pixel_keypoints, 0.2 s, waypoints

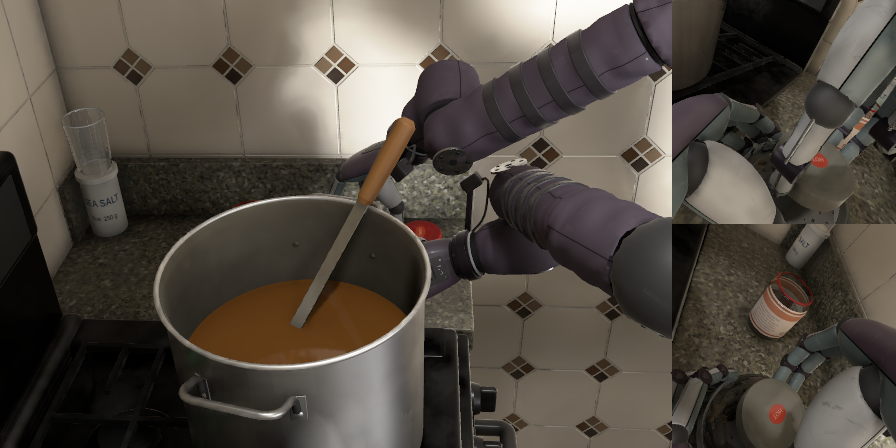R 47 14 1149, 5 83 56, -86 -25 45, 58, tips 15 5 140, 23 78 140, 6 78 141, -9 36 57, -23 36 52. L 49 51 1172, -47 2 88, 82 -36 44, 103, tips 15 20 139, 21 -97 141, 4 -99 141, -12 -94 136, -27 -92 121. Camera 1668, -5 -82 -57

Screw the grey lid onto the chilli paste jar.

R531407500552527503515506500t503541492i498478495m500478494r500500500l500500500 L579554500563531497502574503t498459506i499528498m501517499r500505500l500500500
